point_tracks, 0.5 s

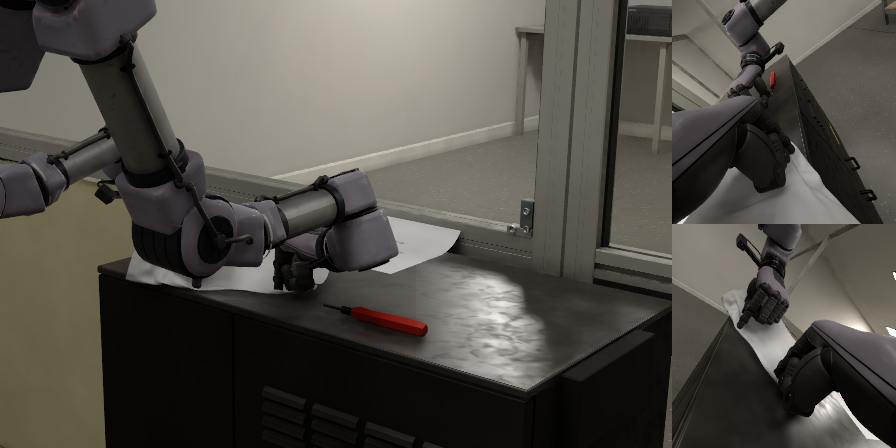R -79 91 1658, -30 71 64, -46 -69 56, 0, tips 21 44 80, 20 47 124, 5 44 75, -11 40 66, -27 38 60. L -206 83 1677, 13 98 18, -88 3 47, 0, tips 21 -44 80, 20 -47 124, 5 -43 74, -11 -40 66, -27 -38 60. Base. Camera 515, 1 -97 -25
0: (304.6, 226.9, 1.582)
1: (284.6, 289.1, 1.653)
2: (278.8, 279.3, 1.664)
3: (0.021, 0.044, 0.080)
4: (0.020, 0.047, 0.124)
5: (0.005, 0.044, 0.075)
6: (-0.011, 0.040, 0.066)
7: (-0.027, 0.038, 0.060)
10: (184.7, 199.8, 1.655)
11: (191.8, 278.3, 1.682)
12: (202.8, 278.2, 1.672)
13: (0.021, -0.044, 0.080)
14: (0.020, -0.047, 0.124)
15: (0.005, -0.043, 0.074)
16: (-0.011, -0.040, 0.066)
17: (-0.027, -0.038, 0.060)
base: (0.000, 0.000, 0.000)

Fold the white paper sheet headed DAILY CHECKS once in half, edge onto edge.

0: (302.4, 230.4, 1.567)
1: (286.2, 292.4, 1.641)
2: (281.5, 282.3, 1.653)
3: (0.021, 0.044, 0.081)
4: (0.020, 0.048, 0.125)
5: (0.005, 0.043, 0.075)
7: (-0.027, 0.037, 0.060)
10: (196.0, 197.9, 1.673)
11: (201.8, 275.8, 1.699)
12: (211.4, 276.3, 1.687)
13: (0.022, -0.045, 0.080)
14: (0.020, -0.048, 0.125)
